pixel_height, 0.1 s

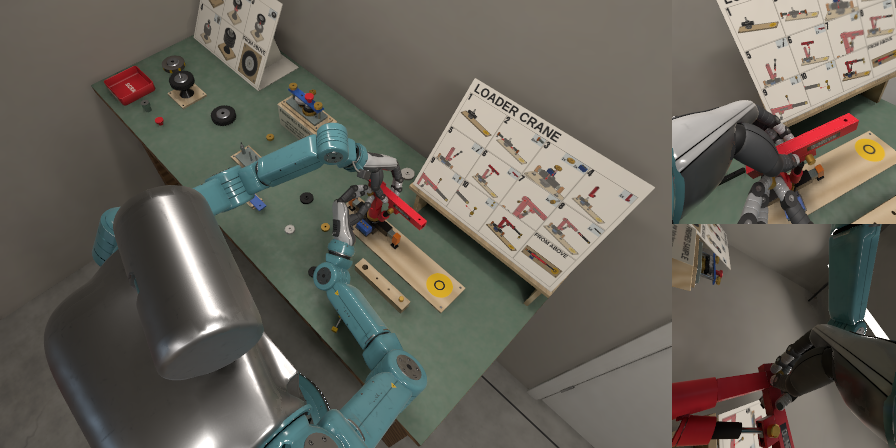R 78 846 603, 74 0 67, -47 -71 53, 3, tips 15 36 124, 24 52 126, 6 57 126. L 130 840 601, 26 90 -34, -75 -4 -66, 15, tips 15 -31 124, 24 -61 125, 7 -61 126. Base. Camera 1043, 0 85 52, 100 0 0

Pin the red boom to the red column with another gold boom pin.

R369193195500500500497t499510497i499497499m500493497 L388194203500500500485t501487496i499507498m499507497 B500500500
